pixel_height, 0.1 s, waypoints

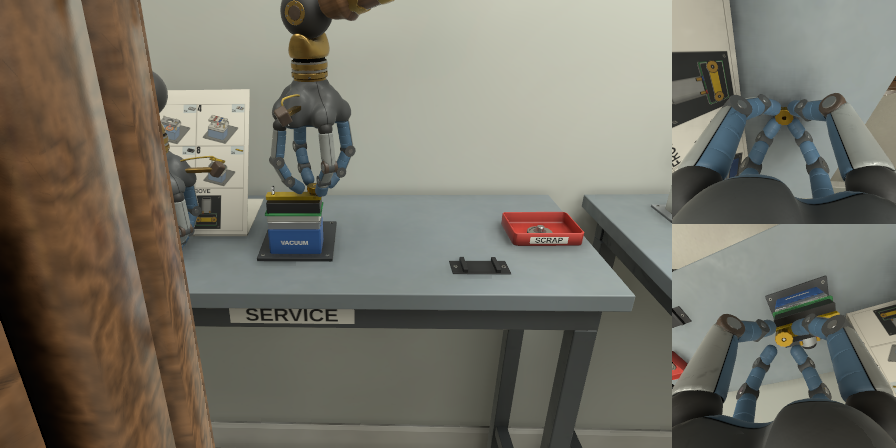R -46 325 867, 0 100 1, -42 0 91, 38, tips 0 -29 179, 29 -1 178, 0 29 179, -29 0 179. L -328 446 873, 0 100 0, 74 0 -67, 22, tips 0 21 177, 21 1 177, 0 -21 177, -21 0 178. Base. Camera 465, -1 43 90, 100 2 0

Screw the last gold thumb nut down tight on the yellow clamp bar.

R314180140499453500499t500500500i499500499m500500500r500500499 L168241020500500500486t500490495i484500491m500515492r518500490 B500500500
